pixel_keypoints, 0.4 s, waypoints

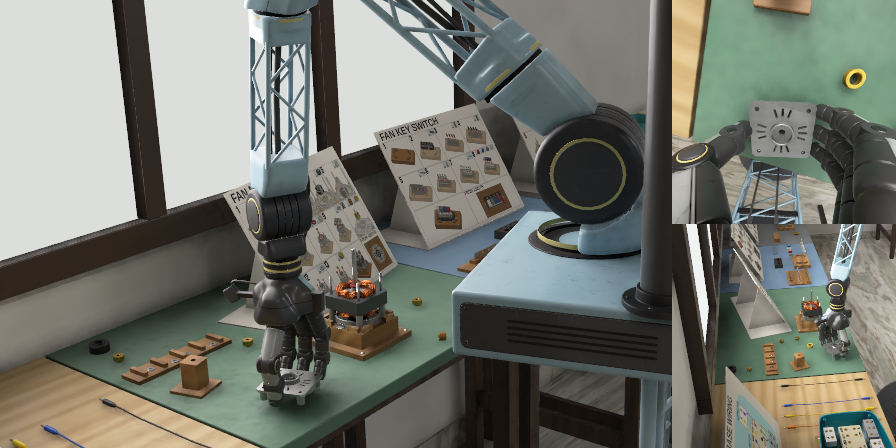R -74 246 1593, 5 96 28, 37 -28 89, 79, tips 0 -55 176, 30 47 178, 0 47 178, -30 48 178. Base. Camera 1524, -6 -96 -29

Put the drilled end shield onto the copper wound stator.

R451524494445645498467617490t500516498i500491499m500491499r500490499 B500500500
